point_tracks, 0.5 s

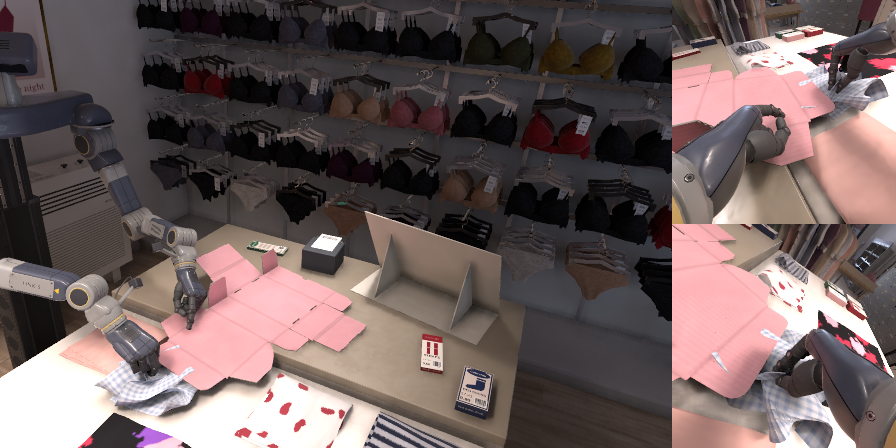R -440 346 1133, 6 86 50, 88 19 -43, 0, tips 11 35 125, 23 46 124, 7 49 127, -10 42 56, -22 42 51. L -441 263 1320, -34 94 -6, -82 -26 51, 0, tips 33 -78 95, 29 -110 121, 5 -41 64, -10 -37 59, -22 -37 54. Base. Camera 820, 7 -91 -41
0: (137.6, 330.0, 1.073)
1: (148.0, 366.3, 1.137)
2: (154.0, 369.0, 1.129)
3: (0.011, 0.035, 0.125)
4: (0.023, 0.046, 0.124)
5: (0.007, 0.049, 0.127)
6: (-0.010, 0.042, 0.056)
7: (-0.022, 0.042, 0.051)
10: (192.4, 276.7, 1.328)
11: (174.6, 316.2, 1.325)
12: (179.3, 318.8, 1.315)
13: (0.033, -0.078, 0.095)
14: (0.029, -0.110, 0.121)
15: (0.005, -0.041, 0.064)
16: (-0.010, -0.037, 0.059)
17: (-0.022, -0.037, 0.054)
base: (0.000, 0.000, 0.000)

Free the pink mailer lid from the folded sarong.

0: (136.5, 325.6, 1.067)
1: (141.4, 360.0, 1.139)
2: (158.6, 367.6, 1.114)
3: (0.015, 0.024, 0.124)
4: (0.024, 0.069, 0.125)
5: (0.006, 0.071, 0.125)
6: (-0.010, 0.041, 0.063)
7: (-0.021, 0.040, 0.057)
10: (202.6, 243.8, 1.324)
11: (185.0, 283.3, 1.321)
12: (189.8, 285.7, 1.311)
13: (0.032, -0.078, 0.094)
14: (0.028, -0.110, 0.121)
16: (-0.010, -0.038, 0.059)
17: (-0.022, -0.038, 0.055)
